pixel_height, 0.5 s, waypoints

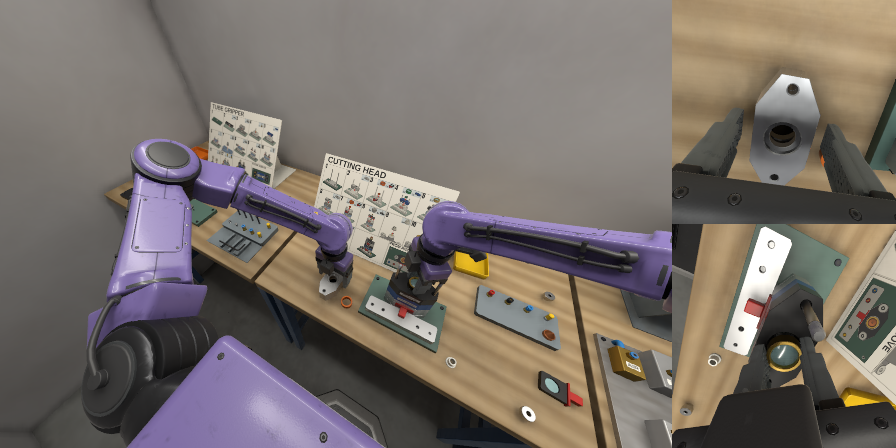R 199 502 270, 0 100 0, -10 0 100, 32. L -5 610 349, 0 100 1, 84 0 -54, 76. Base. Camera 651, 0 73 68, 100 0 0

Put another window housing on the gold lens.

R415282142500500500489 L333276034500500500500 B500500500
